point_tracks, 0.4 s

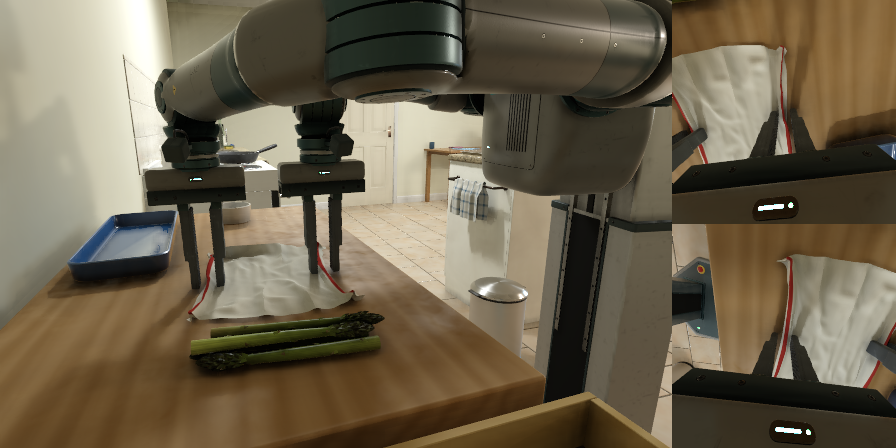R -20 65 650, 2 97 25, -97 8 -23, 24. L -192 81 598, 2 97 24, -97 8 -22, 23. Base. Camera 235, -2 -97 -24
0: (320.6, 190.1, 0.621)
1: (336.0, 261.3, 0.656)
2: (309.7, 264.1, 0.645)
10: (198.9, 198.1, 0.569)
11: (192.1, 278.4, 0.593)
12: (222.2, 275.3, 0.603)
base: (0.000, 0.000, 0.000)

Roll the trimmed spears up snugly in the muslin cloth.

0: (321.1, 190.1, 0.621)
1: (334.0, 261.7, 0.654)
2: (311.8, 263.9, 0.646)
10: (199.4, 198.3, 0.569)
11: (194.7, 278.2, 0.594)
12: (220.6, 275.6, 0.602)
